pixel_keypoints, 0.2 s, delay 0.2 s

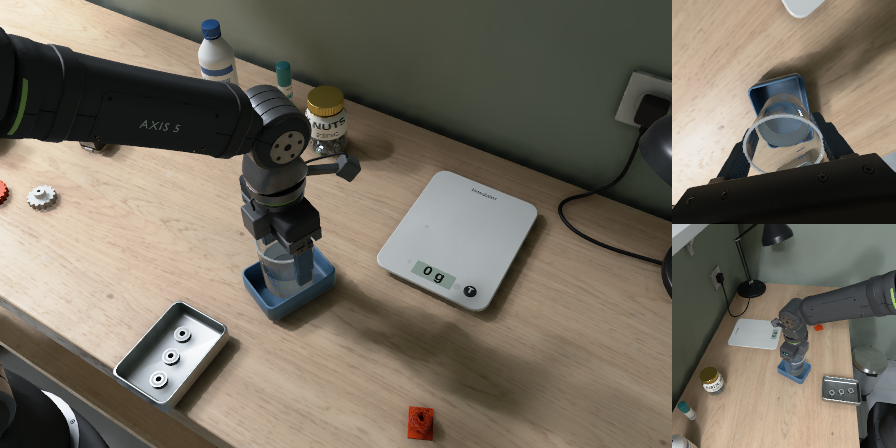R -66 41 864, 2 65 76, 59 61 -53, 74. Camera 759, -2 -64 -77

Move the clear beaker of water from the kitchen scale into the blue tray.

R442464513434524508467583515
